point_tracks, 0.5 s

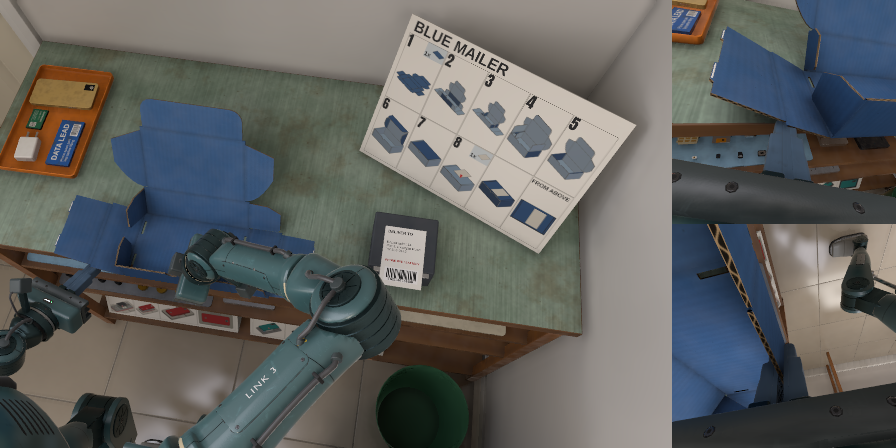R -277 105 987, -43 29 85, -15 91 -38, 3. L -463 88 1013, 36 -59 72, 91 38 -15, 0. Base. Camera 984, 1 -40 -92
0: (199.8, 265.7, 0.884)
1: (187.3, 274.0, 0.991)
2: (184.2, 285.6, 0.982)
10: (43.8, 313.9, 0.926)
11: (96.0, 271.1, 1.012)
12: (87.1, 267.0, 1.015)
base: (0.000, 0.000, 0.000)

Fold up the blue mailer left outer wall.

0: (200.0, 265.7, 0.887)
1: (187.6, 275.6, 0.993)
2: (184.8, 285.8, 0.985)
10: (46.2, 309.4, 0.913)
11: (99.0, 267.7, 1.001)
12: (90.0, 263.6, 1.004)
